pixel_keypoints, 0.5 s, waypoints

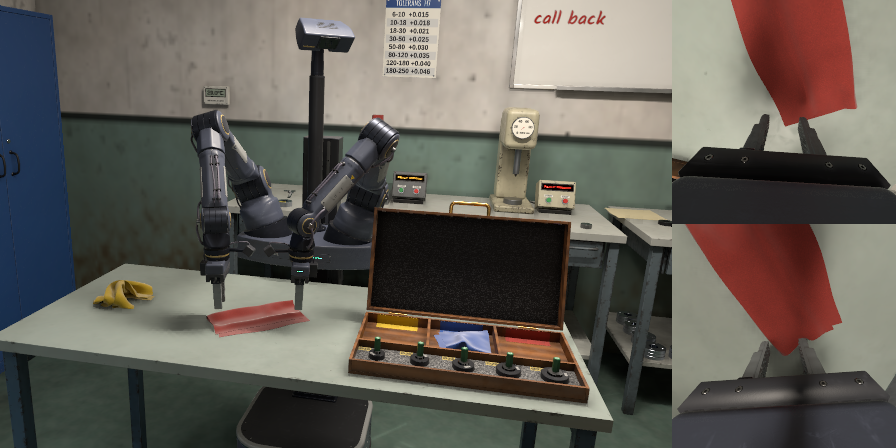R -315 208 1511, 0 97 24, 4 24 -97, 41. L -102 212 1522, -7 97 24, -4 -24 97, 41. Base. Camera 636, 3 -97 -24

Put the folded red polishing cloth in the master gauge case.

R387538521394595521383606518 L460551477461607482453622477 B500500500
